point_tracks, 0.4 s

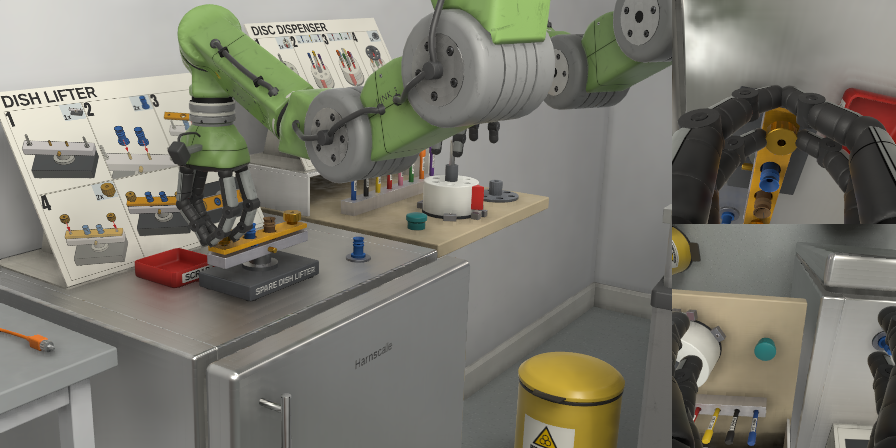R 213 -136 1437, -1 96 27, -53 22 -82, 126, tips 18 -74 147, 18 74 147, -18 74 147, -18 -74 147. L -162 12 1181, -1 96 27, -90 -13 42, 0, tips 18 3 146, 18 -7 146, -18 -19 146, -18 16 146. Base. Camera 422, 1 -96 -27
0: (468.8, 65.7, 1.405)
1: (482.6, 133.6, 1.497)
2: (446.3, 146.6, 1.377)
3: (0.018, -0.074, 0.147)
4: (0.018, 0.074, 0.147)
5: (-0.018, 0.074, 0.147)
6: (-0.018, -0.074, 0.147)
10: (212.2, 143.8, 1.149)
11: (208.1, 230.9, 1.185)
12: (220.5, 232.9, 1.177)
13: (0.018, 0.003, 0.146)
14: (0.018, -0.007, 0.146)
15: (-0.018, -0.019, 0.146)
16: (-0.018, 0.016, 0.146)
base: (0.000, 0.000, 0.000)

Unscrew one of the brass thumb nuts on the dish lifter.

0: (468.9, 65.7, 1.405)
1: (482.7, 133.6, 1.497)
2: (446.4, 146.6, 1.377)
10: (222.3, 143.2, 1.149)
11: (217.1, 231.8, 1.178)
12: (231.9, 230.8, 1.184)
13: (0.018, -0.012, 0.136)
14: (0.018, 0.017, 0.132)
15: (-0.018, 0.007, 0.135)
16: (-0.018, -0.008, 0.134)
